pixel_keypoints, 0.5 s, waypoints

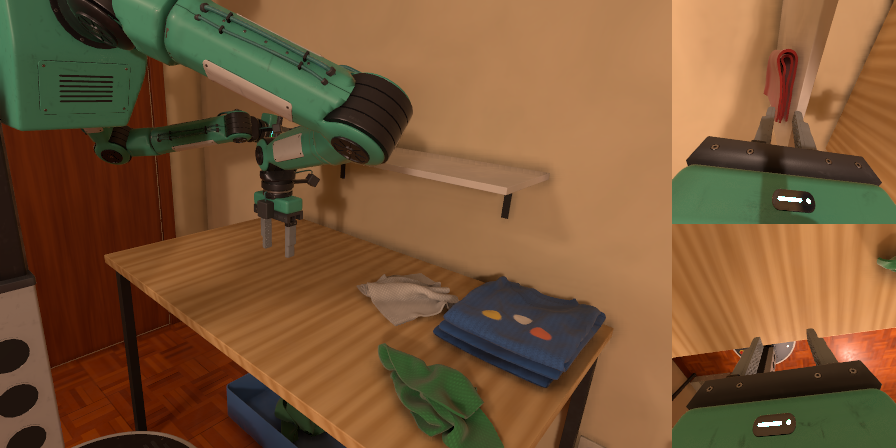R -130 51 1007, -3 95 32, 74 24 -63, 65. L -136 -272 1422, 67 1 74, -20 97 16, 26. Base. Camera 584, 4 -95 -32

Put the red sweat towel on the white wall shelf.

R441455500 L430345512457367511460345511 B500500500
